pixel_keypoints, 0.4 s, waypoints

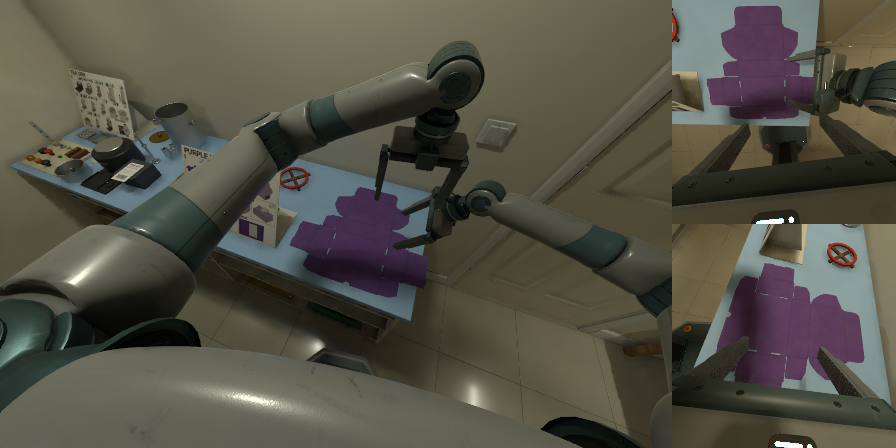R 217 14 737, -53 29 80, 34 -79 51, 128. L 169 -61 533, 0 59 81, 98 17 -12, 128. Base. Head 12 54. Camera 765, 0 -59 -81

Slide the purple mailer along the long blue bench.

R595490501560537495568485503 L585398500601468500539453500 B500500500 E499500
